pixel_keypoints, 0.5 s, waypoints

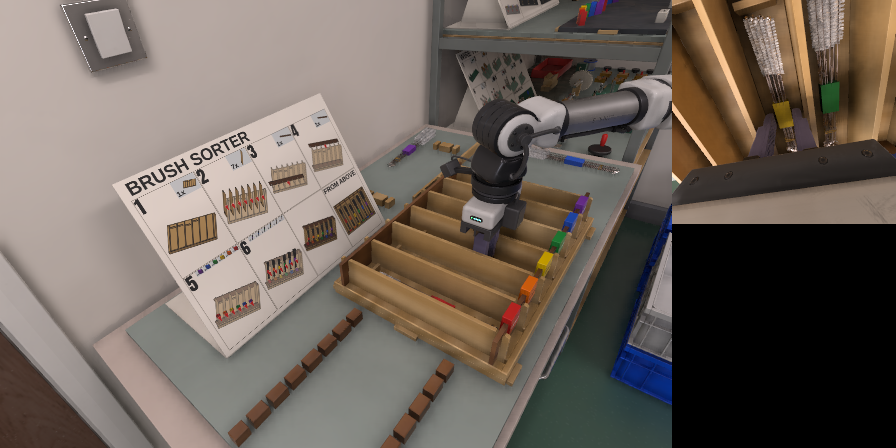R 250 51 654, 10 81 58, 65 -50 57, 24. Base. Camera 1308, -10 -81 -58

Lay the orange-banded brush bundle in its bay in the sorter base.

R667377451649490455661470457 B500500500
